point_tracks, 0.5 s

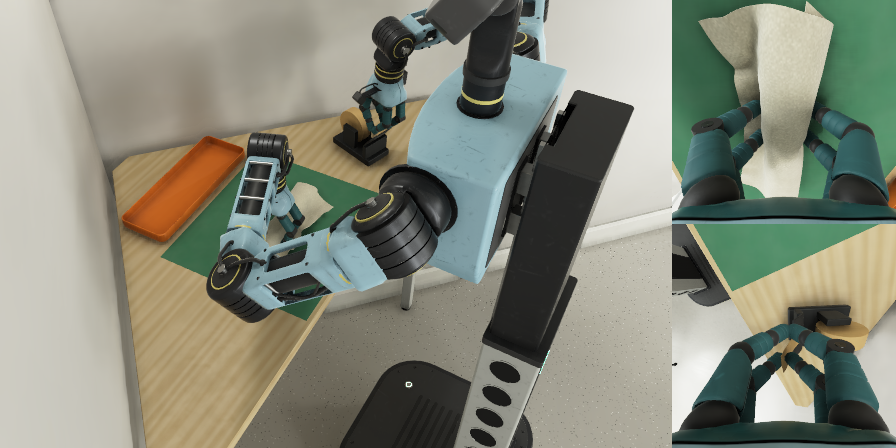R 99 -217 1473, -6 65 76, -66 -60 46, 0, tips 19 0 131, 19 10 131, -19 9 133, -19 -6 132. L -127 17 1403, 0 69 72, -92 -28 27, 40, tips 19 28 130, 19 -28 131, -19 -26 131, -19 26 130. Base. Camera 1884, 0 -69 -72
0: (386.7, 79.9, 1.382)
1: (383.2, 126.5, 1.468)
2: (377.0, 121.7, 1.478)
3: (0.019, 0.000, 0.131)
4: (0.019, 0.010, 0.131)
5: (-0.019, 0.009, 0.133)
6: (-0.019, -0.006, 0.132)
10: (270.7, 189.5, 1.317)
11: (261.7, 227.1, 1.412)
12: (287.4, 235.4, 1.395)
13: (0.019, 0.028, 0.130)
14: (0.019, -0.028, 0.131)
15: (-0.019, -0.026, 0.131)
16: (-0.019, 0.026, 0.130)
base: (0.000, 0.000, 0.000)

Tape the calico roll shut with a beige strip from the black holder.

0: (383.4, 50.9, 1.344)
1: (380.2, 100.4, 1.431)
2: (373.8, 95.6, 1.440)
3: (0.019, 0.009, 0.126)
4: (0.019, -0.006, 0.123)
5: (-0.019, -0.010, 0.123)
6: (-0.019, 0.011, 0.123)
10: (270.5, 190.1, 1.316)
11: (264.6, 228.6, 1.409)
12: (284.2, 234.9, 1.397)
13: (0.019, 0.019, 0.129)
14: (0.019, -0.014, 0.127)
15: (-0.019, -0.013, 0.127)
16: (-0.019, 0.013, 0.127)
